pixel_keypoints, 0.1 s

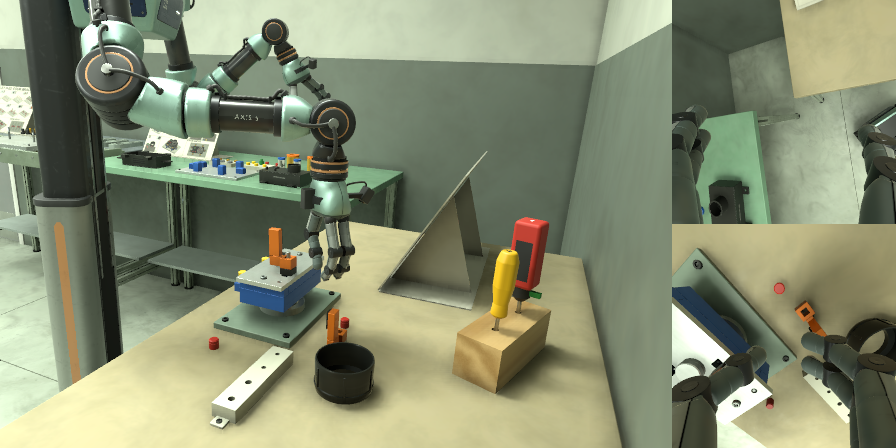R -18 69 802, -5 96 27, 52 26 -82, 30, tips 0 -24 146, 12 23 147, -12 23 146. L -67 -333 1412, 43 85 31, -55 51 -66, 126, tips 0 76 145, 12 -74 147, -12 -74 147. Base. Camera 418, 5 -96 -28

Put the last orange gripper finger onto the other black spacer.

R503475484487574481513588490t500501500i500500500m500500500 L458271500t500500500
